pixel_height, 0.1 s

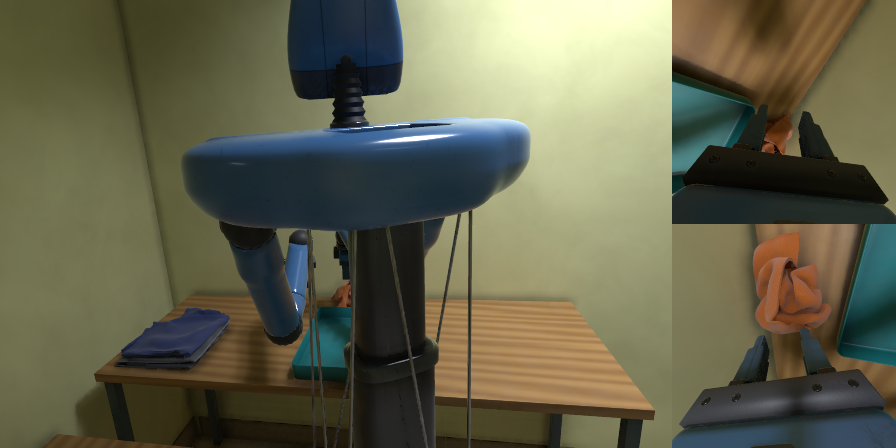R -1 586 1502, -4 93 37, -5 37 -93, 46. L -159 567 1404, -9 82 57, -21 -57 79, 45. Base. Camera 746, -2 25 97, 100 7 0

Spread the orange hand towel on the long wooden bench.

R345271160500500500500 L301279179500500500500 B491494450
